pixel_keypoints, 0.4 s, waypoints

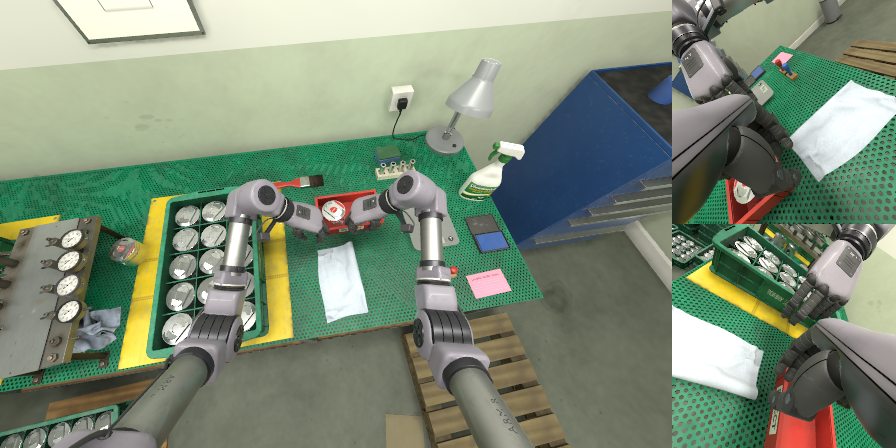R 77 17 738, 0 45 89, -100 -3 1, 20, tips 15 29 124, 22 64 125, 5 64 125, -11 40 66, -27 38 59. L -73 41 726, 0 45 89, -100 -1 1, 26, tips 15 -26 125, 22 -67 126, 5 -67 125, -11 -40 66, -27 -38 59. Base. Head 6 63. Camera 824, 0 -45 -89

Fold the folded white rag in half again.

R525494616528519600514519600t500500500i500500500m500500500r500500500l500500500 L473510615470533599484532599t500500500i500500499m500500500r500500500l500500500 B500500500
